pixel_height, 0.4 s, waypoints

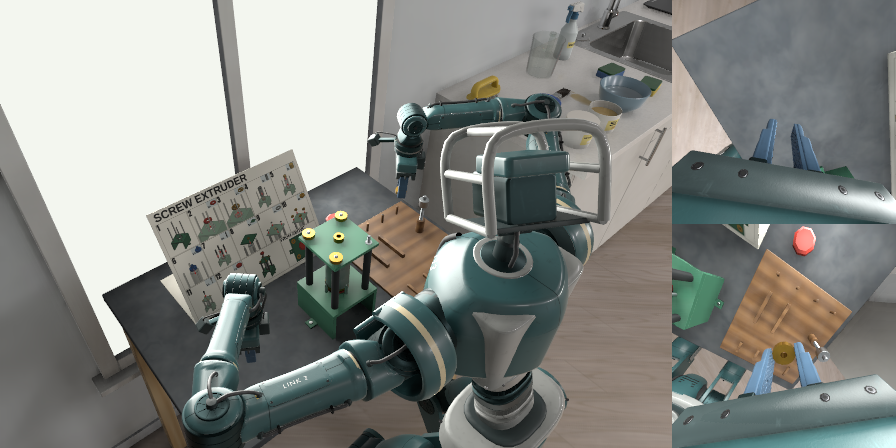R 189 879 1089, -1 100 1, 8 -1 100, 29. L -164 1006 675, -1 100 1, -13 -1 99, 22. Base. Camera 1090, 1 68 73, 100 -2 0

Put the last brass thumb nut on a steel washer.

R395193229500429499471 L250350085 B500500500
